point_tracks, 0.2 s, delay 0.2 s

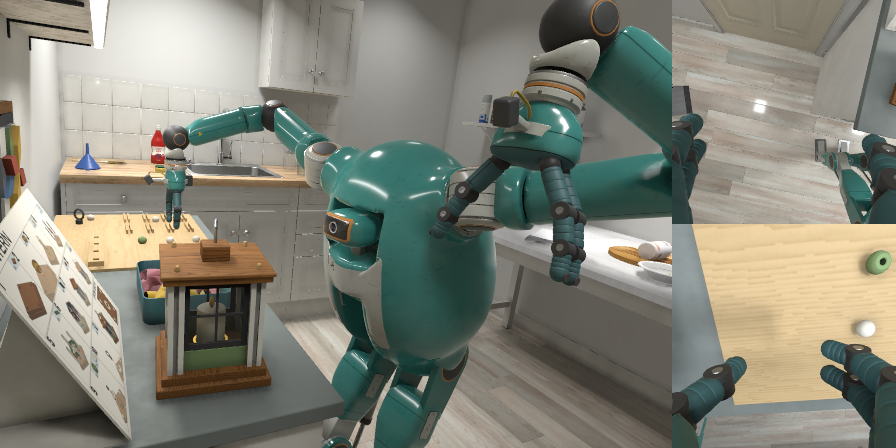R -466 -11 1315, -10 97 23, -42 -25 87, 61, tips 0 -40 146, 12 38 147, -12 38 147. L 166 21 470, -33 94 4, -59 -25 77, 126, tips 0 75 145, 12 -74 147, -12 -74 147. Base. Camera 451, 10 -97 -23
0: (174.6, 178.1, 1.287)
1: (175.6, 222.6, 1.279)
2: (172.5, 215.9, 1.350)
3: (0.000, -0.040, 0.146)
4: (0.012, 0.038, 0.147)
5: (-0.012, 0.038, 0.147)
10: (536.9, 133.5, 0.464)
11: (441.3, 225.8, 0.526)
12: (565.1, 266.3, 0.414)
13: (0.000, 0.075, 0.145)
14: (0.012, -0.074, 0.147)
15: (-0.012, -0.074, 0.147)
base: (0.000, 0.000, 0.000)

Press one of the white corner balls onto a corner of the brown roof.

0: (171.2, 184.7, 1.373)
1: (172.0, 226.5, 1.366)
2: (169.1, 219.7, 1.437)
10: (536.8, 133.5, 0.464)
11: (441.2, 225.9, 0.526)
12: (565.0, 266.2, 0.414)
